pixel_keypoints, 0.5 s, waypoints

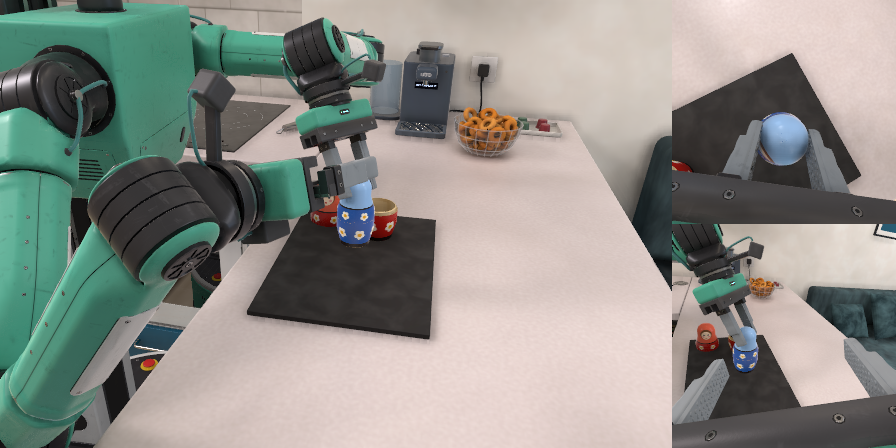R -19 -52 563, 54 -23 81, 83 -4 -56, 110. L 30 -56 800, 30 95 6, -75 28 -60, 41. Camera 1336, 2 -89 -45

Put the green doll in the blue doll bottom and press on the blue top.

R402456501433433501534414501 L505291659518395666538385657
